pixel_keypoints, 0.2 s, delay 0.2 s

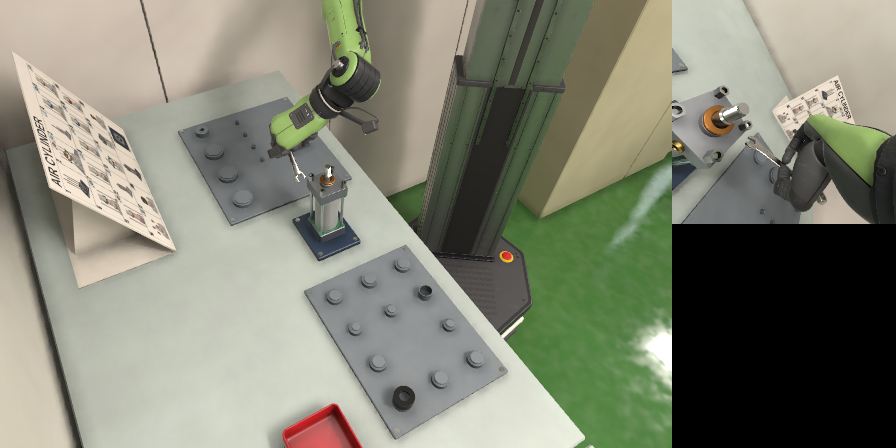R -97 -144 1063, -25 26 93, -84 42 -35, 0, tips 18 36 106, 19 55 108, 6 45 64, -10 42 58. Base. Camera 881, 3 -64 -77

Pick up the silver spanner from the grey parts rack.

R460350533455394527444400525t500503499i501497498m500500500r500499501
